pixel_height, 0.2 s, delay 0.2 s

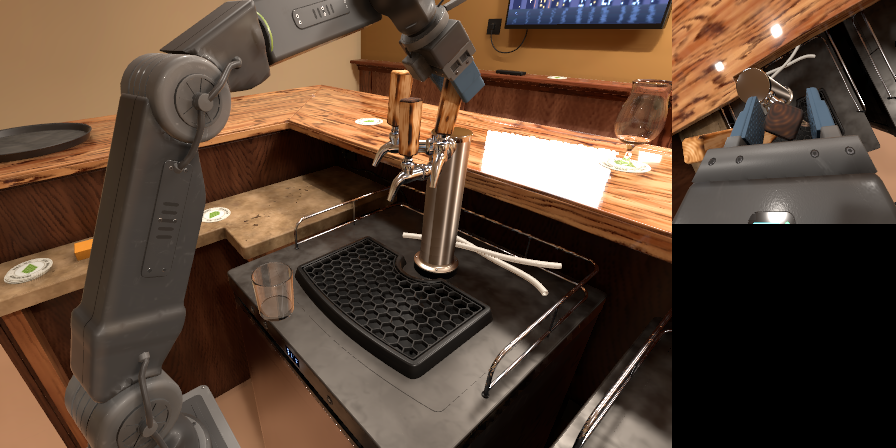R 192 97 625, 62 73 28, 33 8 -94, 52. Camera 523, -1 48 88, 100 3 0

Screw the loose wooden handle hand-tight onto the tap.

R454082426504419503500
